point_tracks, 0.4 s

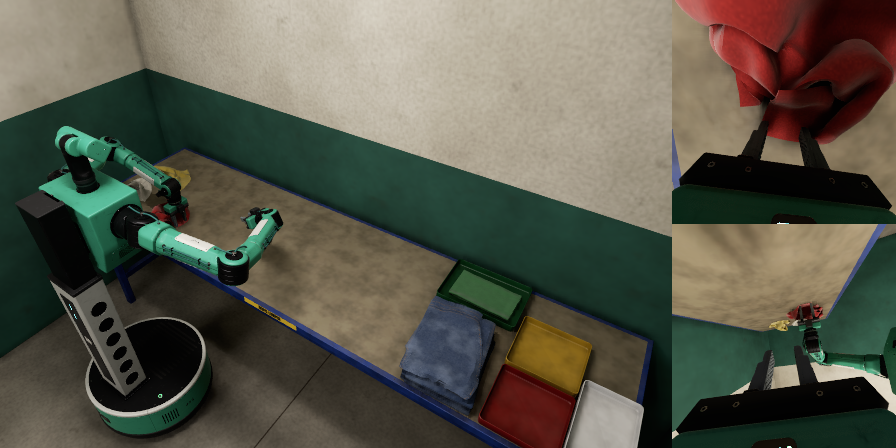R -390 -30 2032, -65 -7 76, -70 45 -55, 30. L -782 -13 2331, 0 78 63, 57 -52 64, 46. Base. Camera 1470, 0 -78 -63
0: (260.2, 217.8, 1.941)
1: (250.4, 213.6, 2.046)
2: (241.2, 218.6, 2.019)
10: (174.0, 201.2, 2.256)
11: (184.3, 217.0, 2.352)
12: (174.1, 223.8, 2.310)
base: (0.000, 0.000, 0.000)

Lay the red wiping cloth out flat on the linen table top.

0: (260.2, 217.8, 1.941)
1: (250.5, 213.6, 2.046)
2: (241.3, 218.6, 2.019)
10: (174.1, 201.6, 2.257)
11: (184.0, 217.7, 2.352)
12: (174.6, 223.9, 2.314)
